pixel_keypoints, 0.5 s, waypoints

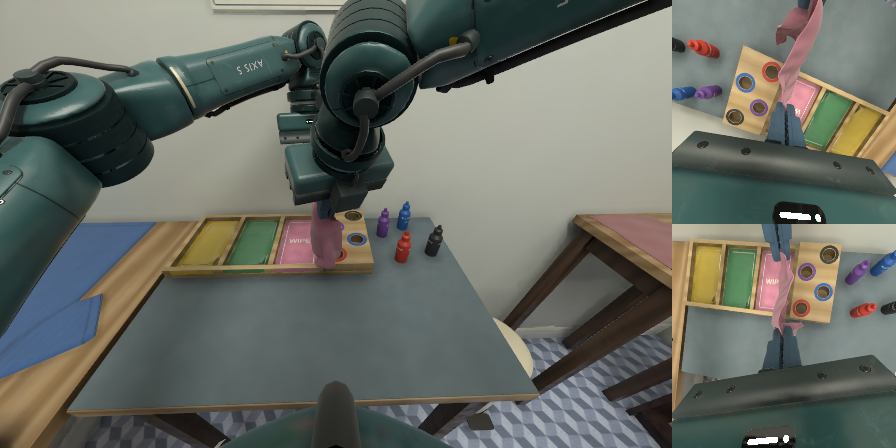R -15 -22 340, -18 41 89, 93 -22 29, 2. L -41 -85 441, 4 91 42, -98 12 -16, 2. Base. Head 0 37. Camera 397, 0 -80 -60

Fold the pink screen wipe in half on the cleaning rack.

R486411550480473561492472546 L482322500481421539489421533
